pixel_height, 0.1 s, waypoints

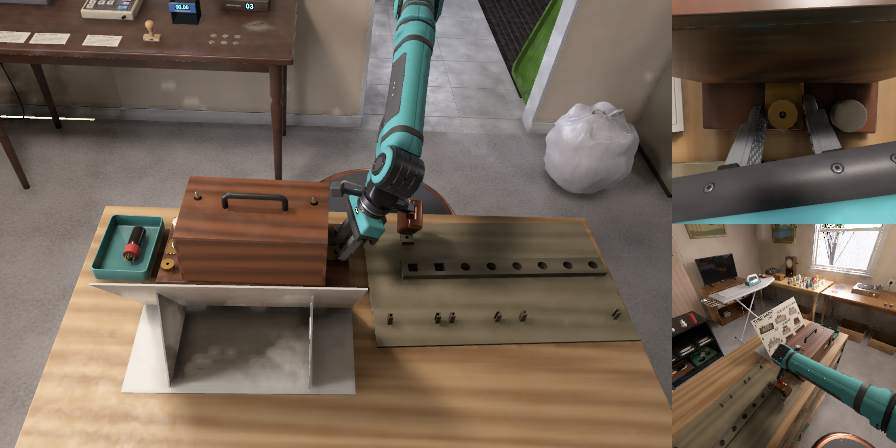R 61 910 805, -44 89 -9, -21 0 98, 37. Camera 954, 4 72 69, 100 -5 0

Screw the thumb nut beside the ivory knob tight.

R340245045499436501500
